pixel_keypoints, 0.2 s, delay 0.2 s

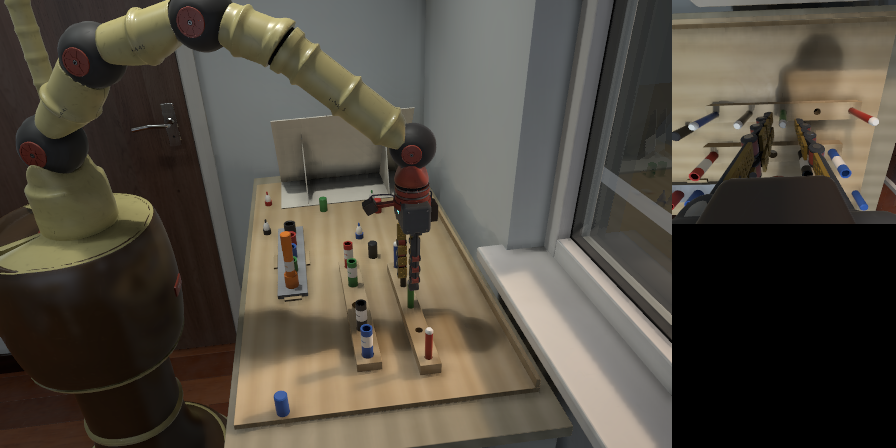R 153 103 1035, 6 86 50, 11 49 -86, 34. Base. Camera 732, -7 -87 -49

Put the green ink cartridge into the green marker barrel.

R574505507570569506577592506 B500500500
